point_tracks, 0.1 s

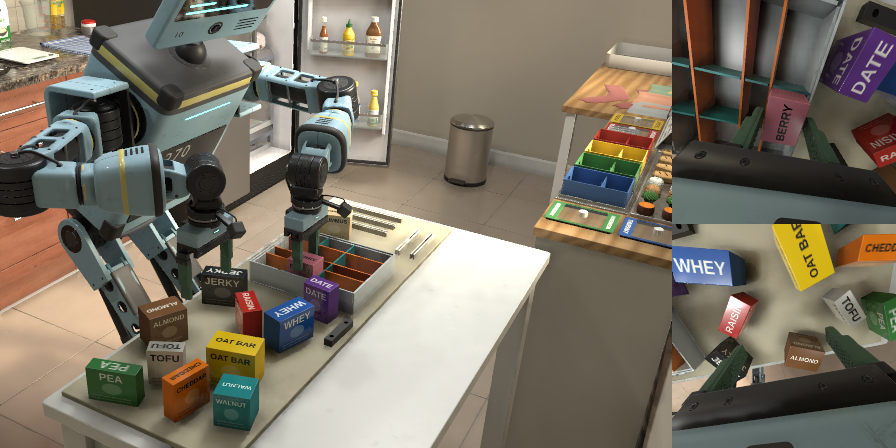R -243 103 1407, -5 90 43, -47 36 -81, 110. L -68 77 1651, -4 90 43, -47 36 -81, 56. Base. Camera 876, 5 -90 -43
0: (204.6, 220.1, 1.355)
1: (226.3, 263.8, 1.459)
2: (184.0, 292.6, 1.355)
10: (305.8, 208.2, 1.600)
11: (295.6, 264.7, 1.620)
12: (312.9, 251.1, 1.681)
base: (0.000, 0.000, 0.000)

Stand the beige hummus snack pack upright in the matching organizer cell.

0: (204.5, 219.9, 1.355)
1: (226.2, 263.6, 1.460)
2: (183.9, 292.4, 1.355)
10: (306.5, 197.4, 1.592)
11: (295.3, 255.1, 1.609)
12: (314.5, 240.4, 1.677)
